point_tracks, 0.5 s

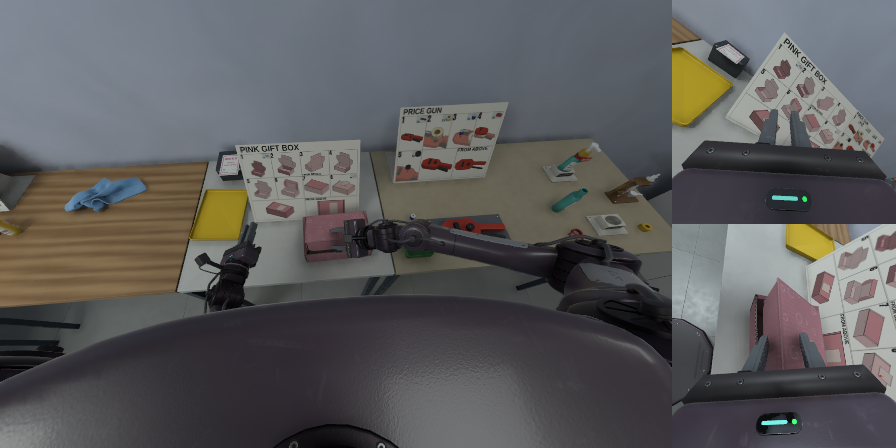R -6 48 735, -68 7 73, -10 -100 0, 44. L -258 12 676, 5 -80 60, 81 -32 -50, 17. Base. Camera 797, 0 -47 -88
0: (361.2, 236.9, 0.647)
1: (334.3, 247.4, 0.734)
2: (332.4, 228.1, 0.735)
10: (236.9, 263.1, 0.605)
11: (253.3, 225.1, 0.667)
12: (245.7, 228.9, 0.685)
base: (0.000, 0.000, 0.000)

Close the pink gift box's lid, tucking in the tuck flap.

0: (361.1, 237.0, 0.655)
1: (335.3, 255.1, 0.734)
2: (332.8, 231.0, 0.749)
10: (203.4, 231.7, 0.611)
11: (221.6, 197.0, 0.675)
12: (219.3, 204.0, 0.700)
